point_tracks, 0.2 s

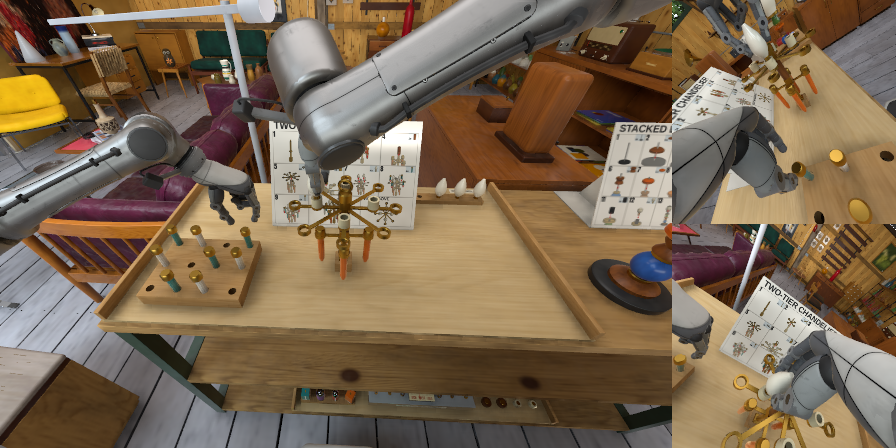R -34 -83 493, -1 74 67, 11 -66 74, 24, tips 15 29 134, 27 72 136, 7 67 135, -11 47 60. L -222 -13 603, 0 74 67, -98 14 -16, 21, tips 14 -25 135, 16 -78 136, 7 -47 80, -11 -44 71. Base. Camera 1335, 0 -74 -67
0: (314.5, 116.6, 0.412)
1: (315.3, 186.5, 0.476)
2: (319.1, 174.1, 0.509)
3: (0.015, 0.029, 0.134)
4: (0.027, 0.072, 0.136)
5: (0.007, 0.067, 0.135)
6: (-0.011, 0.047, 0.060)
10: (226.5, 173.3, 0.522)
11: (231.9, 218.7, 0.599)
12: (250.0, 216.3, 0.606)
13: (0.014, -0.025, 0.135)
14: (0.016, -0.078, 0.136)
15: (0.007, -0.047, 0.080)
16: (-0.011, -0.044, 0.071)
base: (0.000, 0.000, 0.000)

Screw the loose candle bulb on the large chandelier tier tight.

0: (313.0, 117.7, 0.411)
1: (312.2, 184.6, 0.483)
2: (321.1, 177.4, 0.501)
3: (0.017, 0.052, 0.128)
4: (0.024, 0.058, 0.132)
5: (0.006, 0.059, 0.132)
10: (226.7, 173.3, 0.522)
11: (232.0, 218.7, 0.600)
12: (250.1, 216.3, 0.606)
14: (0.016, -0.077, 0.136)
15: (0.007, -0.047, 0.079)
